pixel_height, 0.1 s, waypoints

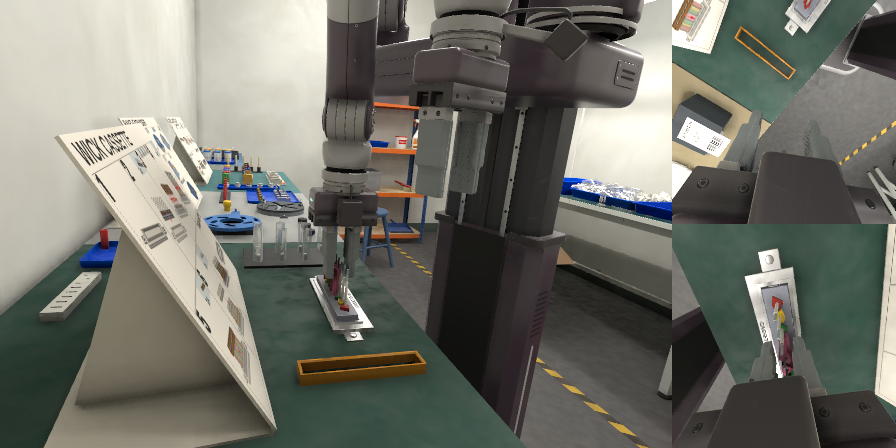R 18 217 586, 0 100 0, -97 0 -25, 22. L 120 52 415, 0 100 0, 76 0 65, 50. Base. Camera 284, 2 24 97, 100 -6 0

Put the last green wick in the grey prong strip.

R339255087500500500500 L446181232501500500500 B500500500
